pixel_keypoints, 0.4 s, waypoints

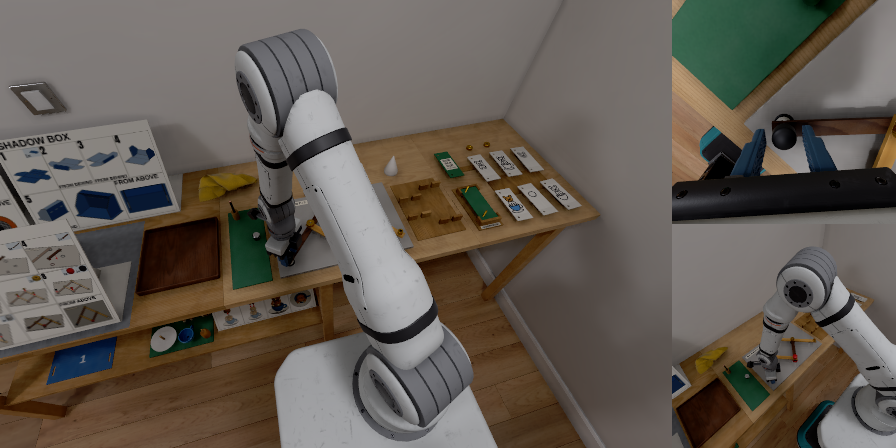R -137 91 869, 0 60 80, 38 -74 56, 41. Base. Head -14 53. Camera 803, 0 -60 -80

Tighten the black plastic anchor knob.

R446509500448556503456535498
